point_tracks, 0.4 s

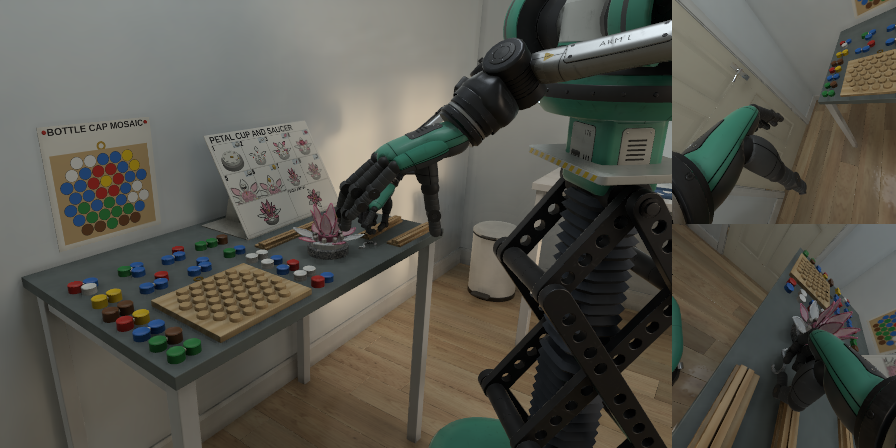R 104 25 1311, -5 94 35, -66 23 -71, 6, tips 17 32 106, 18 62 108, 6 43 74, -10 40 66, -21 39 59. L 68 -2 624, -15 94 31, 99 12 12, 96, tips 15 12 123, 21 -106 124, 4 -106 125, -13 -107 122, -28 -104 102. Base. Camera 476, 1 -95 -32
0: (378.1, 188.9, 1.269)
1: (377.6, 231.5, 1.320)
2: (371.6, 233.9, 1.302)
3: (0.017, 0.032, 0.106)
4: (0.018, 0.062, 0.108)
5: (0.006, 0.043, 0.074)
6: (-0.010, 0.040, 0.066)
7: (-0.021, 0.039, 0.059)
10: (408.5, 125.5, 0.587)
11: (434.3, 226.8, 0.631)
12: (344.2, 216.0, 0.617)
13: (0.015, 0.012, 0.123)
14: (0.021, -0.106, 0.124)
15: (0.004, -0.106, 0.125)
16: (-0.013, -0.107, 0.122)
17: (-0.028, -0.104, 0.102)
base: (0.000, 0.000, 0.000)

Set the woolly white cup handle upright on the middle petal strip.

0: (377.8, 189.0, 1.268)
1: (377.2, 231.7, 1.319)
2: (371.3, 234.1, 1.301)
4: (0.018, 0.061, 0.108)
7: (-0.021, 0.039, 0.060)
10: (408.5, 125.5, 0.587)
11: (434.4, 226.7, 0.631)
12: (344.2, 215.9, 0.617)
